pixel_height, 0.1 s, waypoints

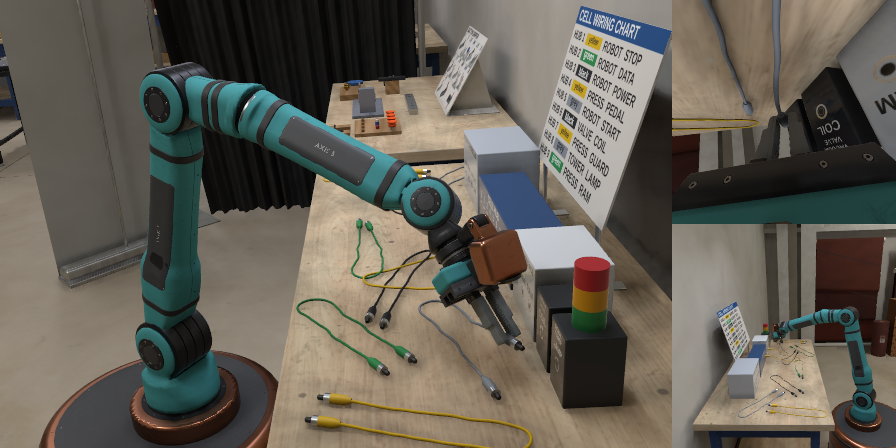R 205 548 896, 39 69 -61, 87 -6 49, 13. Base. Camera 608, -3 37 93, 100 8 0

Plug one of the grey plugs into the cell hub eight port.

R477294085499464502487 B500501500
